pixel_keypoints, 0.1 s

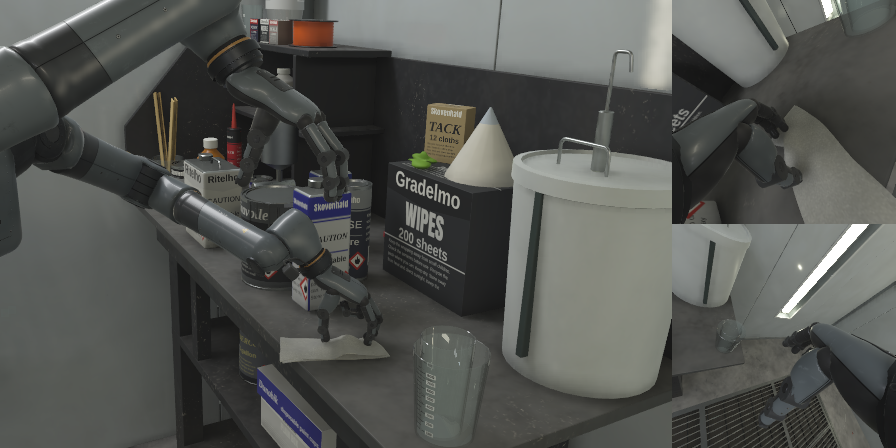R -55 -51 818, -3 95 30, 96 11 -25, 96, tips 17 -13 122, 29 106 123, 6 107 125, -18 107 121. L 21 209 1286, -2 95 30, -100 -3 1, 61, tips 16 -7 123, 27 -85 124, 6 -85 124, -13 -40 67. Camera 598, 3 -95 -30

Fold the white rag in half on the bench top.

R456283500410429500501443500 L512582502486670502533672502t500503500i500497500m500496500r500500500
